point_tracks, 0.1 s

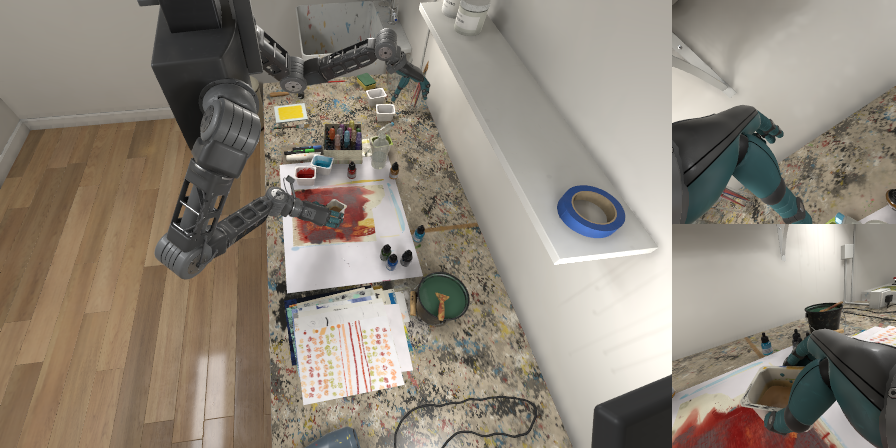R -8 -41 1247, 54 0 84, 76 42 -49, 50, tips 16 11 124, 20 77 125, 4 76 125, -13 75 121. L 270 -466 1310, 1 57 82, -99 10 -5, 96, tips 15 12 123, 21 -106 124, 4 -106 125, -13 -107 122. Base. Camera 1125, 0 -56 -83
0: (312.5, 210.2, 1.146)
1: (325.3, 207.2, 1.264)
2: (340.5, 215.4, 1.230)
3: (0.016, 0.011, 0.124)
4: (0.020, 0.077, 0.125)
5: (0.004, 0.076, 0.125)
6: (-0.013, 0.075, 0.121)
10: (414.1, 65.7, 1.211)
11: (393.0, 97.4, 1.307)
12: (424.0, 94.9, 1.313)
13: (0.015, 0.012, 0.123)
14: (0.021, -0.106, 0.124)
15: (0.004, -0.106, 0.125)
16: (-0.013, -0.107, 0.122)
base: (0.000, 0.000, 0.000)

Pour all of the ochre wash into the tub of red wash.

0: (309.7, 200.5, 1.166)
1: (321.1, 199.4, 1.284)
2: (334.0, 203.5, 1.260)
3: (0.015, 0.032, 0.121)
4: (0.021, 0.064, 0.123)
5: (0.004, 0.068, 0.123)
6: (-0.013, 0.072, 0.121)
10: (414.0, 65.8, 1.211)
11: (392.9, 97.4, 1.307)
12: (424.0, 94.9, 1.313)
